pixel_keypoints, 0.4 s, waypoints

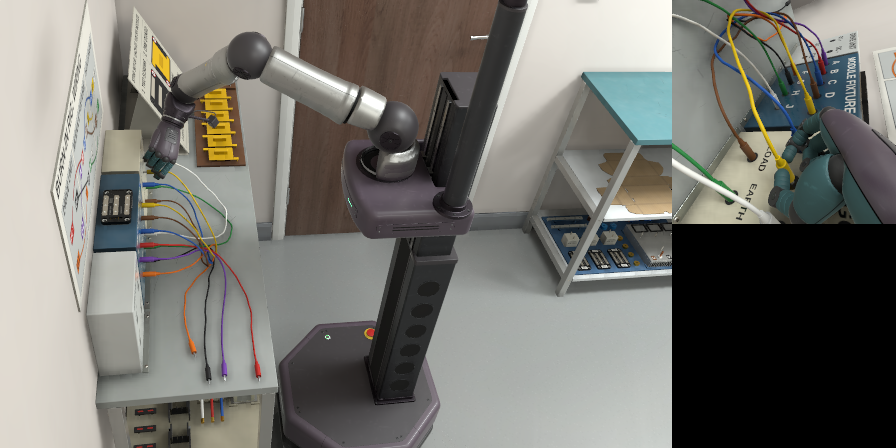R -474 -131 1772, -61 66 44, 22 68 -70, 1, tips 18 35 107, 18 57 108, 7 45 63, -10 43 57, -22 42 52. Base. Camera 1295, 11 -72 -68

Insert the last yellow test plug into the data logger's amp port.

R338375499315422498315426501t502521487i504481488m500500499r499501499l500500500 B500500500
